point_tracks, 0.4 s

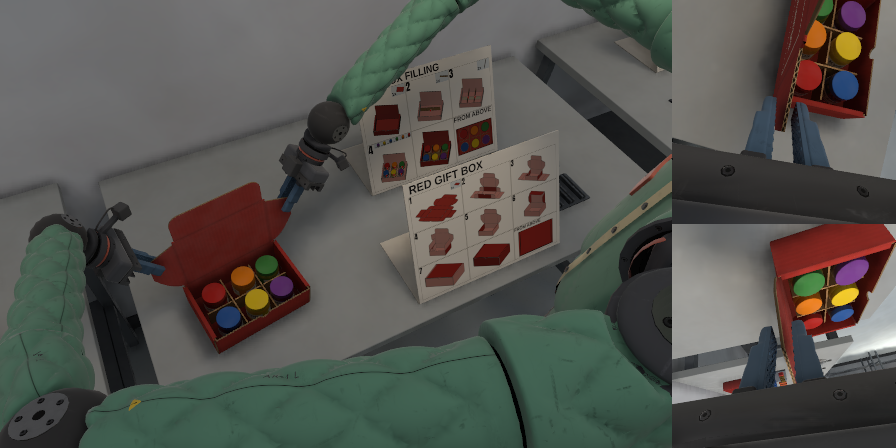R -115 -47 1162, -48 78 40, 57 62 -54, 16. L -365 84 1052, 50 28 82, 56 62 -55, 16. Base. Camera 1076, 4 -61 -80
0: (308.2, 157.3, 1.114)
1: (279.4, 197.2, 1.172)
2: (287.8, 207.0, 1.152)
10: (102.7, 250.9, 0.953)
11: (157.5, 270.8, 1.042)
12: (150.8, 258.9, 1.062)
base: (0.000, 0.000, 0.000)

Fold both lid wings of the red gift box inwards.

0: (301.5, 169.2, 1.126)
1: (273.2, 208.0, 1.184)
2: (281.4, 217.9, 1.165)
10: (118.8, 254.6, 0.979)
11: (170.5, 273.8, 1.068)
12: (163.7, 262.0, 1.088)
